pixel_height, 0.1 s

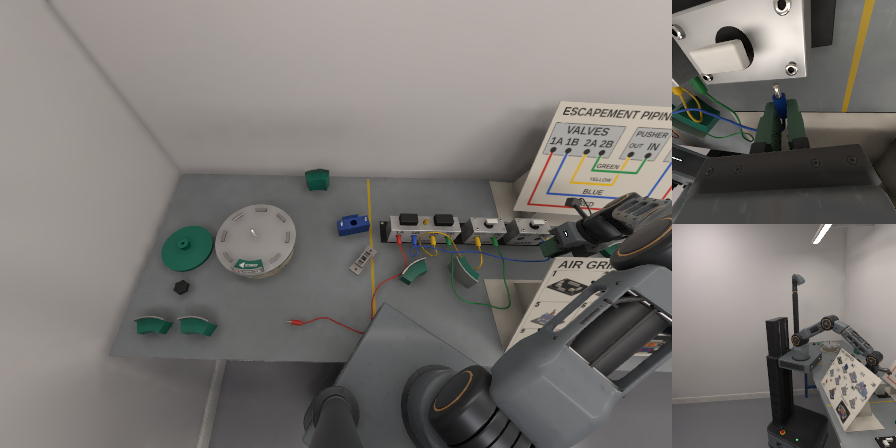R 589 653 294, -22 98 0, 98 22 -2, 11. Base. Head 35 60. Camera 734, 0 87 50, 100 0 0

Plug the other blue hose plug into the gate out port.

R547249079500500500489 B500500500
